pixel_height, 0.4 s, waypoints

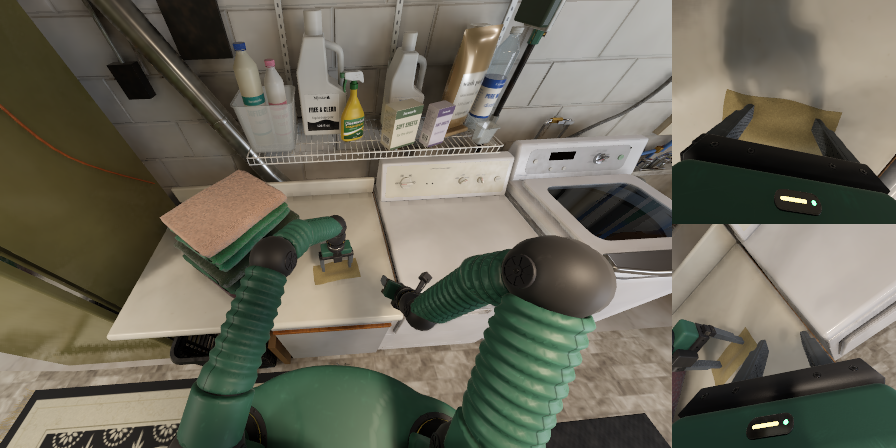R 186 735 360, -2 74 67, 91 29 -30, 56. L -12 823 483, 0 100 1, 98 0 18, 100. Base. Head 2 49. Camera 837, -1 75 66, 100 2 0

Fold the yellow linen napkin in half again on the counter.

R391282103 L336269012500500500501 B500500500
